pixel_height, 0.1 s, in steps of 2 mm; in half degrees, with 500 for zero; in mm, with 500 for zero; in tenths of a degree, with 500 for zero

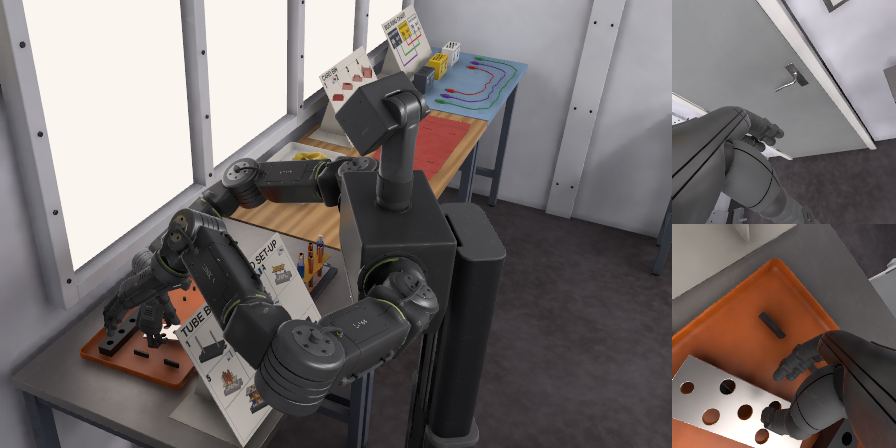R -370 1167 1338, 15 84 52, -25 54 -80, 32, tips 13 21 104, 20 59 105, 5 72 106, -9 34 55, -18 33 50. L -284 773 908, 0 100 0, 99 0 12, 81, tips 13 10 103, 18 -89 104, 3 -90 105, -11 -90 102, -24 -88 86. Base. Camera 2071, 2 53 85, 100 -4 0

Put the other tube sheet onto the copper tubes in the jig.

R166329451484494503505t500494501i500505501m500493500r500499500l500500501 L143321648500500500500 B500500500
